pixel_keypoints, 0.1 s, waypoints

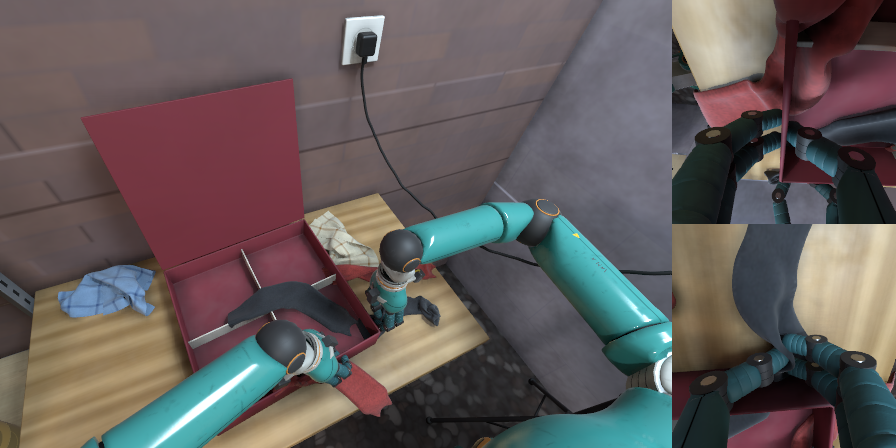R 96 205 723, -6 68 73, 50 65 -57, 0, tips 0 -4 140, 12 7 144, -12 7 144. L 2 266 644, 33 42 85, -50 -68 53, 0, tips 0 7 144, 12 -7 146, -12 -7 146. Base. Camera 1447, 8 -65 -75

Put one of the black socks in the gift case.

R553591489541630490546641490t500520487i500481490m500481490 L476693502497693502502707502t500471480i500525486m500528484 B499500500
